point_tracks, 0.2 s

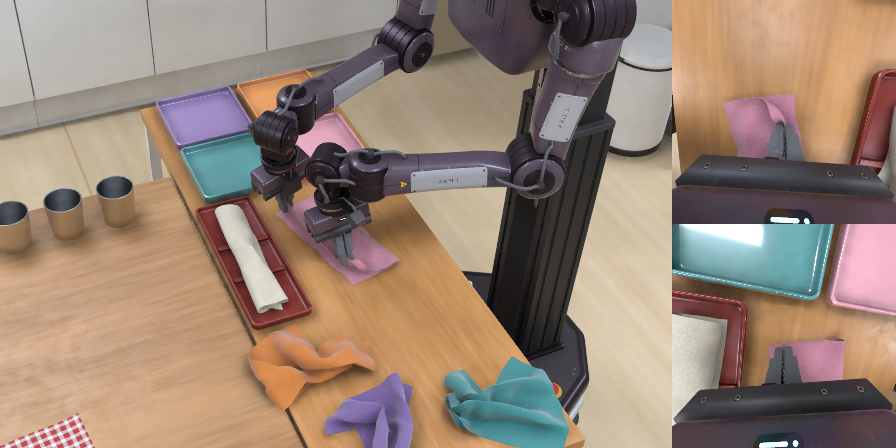R -99 -39 2009, 5 61 79, 79 -51 35, 2. L 18 62 1901, 16 78 61, -91 36 -23, 2. Base. Camera 1339, 3 -74 -67
0: (279.1, 163.2, 1.914)
1: (280.2, 206.0, 2.005)
2: (289.1, 200.5, 2.013)
10: (334.6, 205.4, 1.827)
11: (339.4, 258.2, 1.898)
12: (350.0, 253.9, 1.903)
base: (0.000, 0.000, 0.000)

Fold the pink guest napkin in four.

0: (279.3, 162.6, 1.915)
1: (274.5, 209.6, 1.999)
2: (293.8, 197.5, 2.017)
10: (335.0, 206.6, 1.826)
11: (330.2, 263.1, 1.892)
12: (357.2, 251.4, 1.908)
